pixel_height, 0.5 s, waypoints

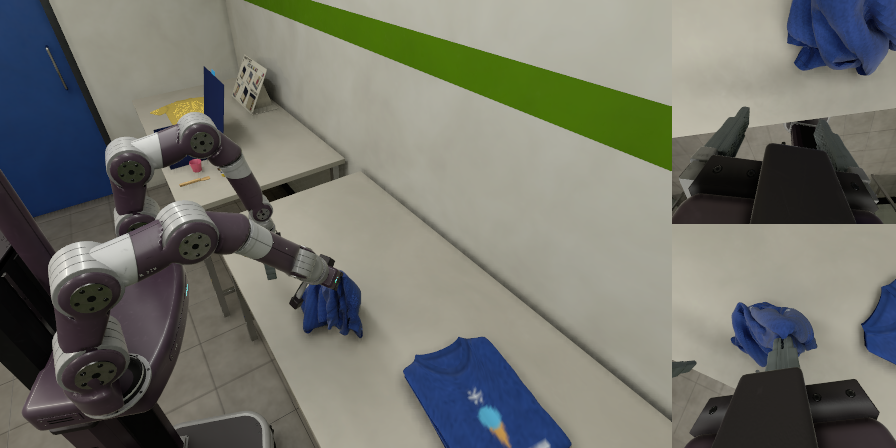R -44 789 737, 30 82 49, 86 -1 -50, 2. L -250 877 901, 0 100 0, 17 0 -99, 94. Base. Camera 1034, -3 63 78, 100 5 0

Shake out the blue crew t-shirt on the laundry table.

R327248365521506488499 L270263157500500500500
